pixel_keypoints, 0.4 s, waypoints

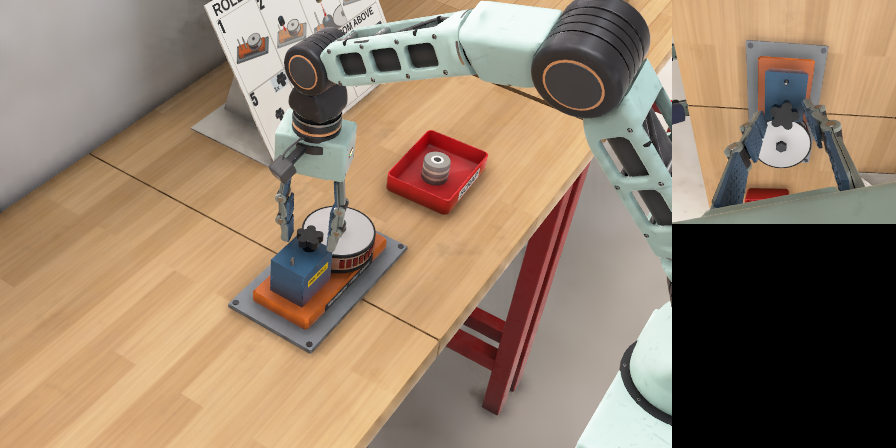R -36 9 1324, -6 73 68, -96 -22 15, 53. Base. Camera 1890, 7 -74 -67

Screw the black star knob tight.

R477413501496508509451512493 B500500500
